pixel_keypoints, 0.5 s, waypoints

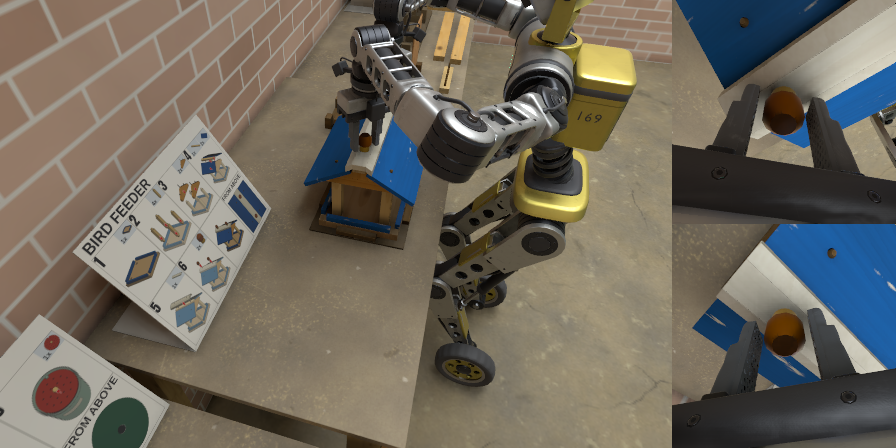R 114 -308 1039, 1 70 72, 66 53 -53, 39. L 61 -175 916, 0 70 72, 90 -31 31, 40. Base. Camera 794, 0 -69 -72

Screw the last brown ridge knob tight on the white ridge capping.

R550237501542307490550312511 L531299499531373493524379504 B500500500
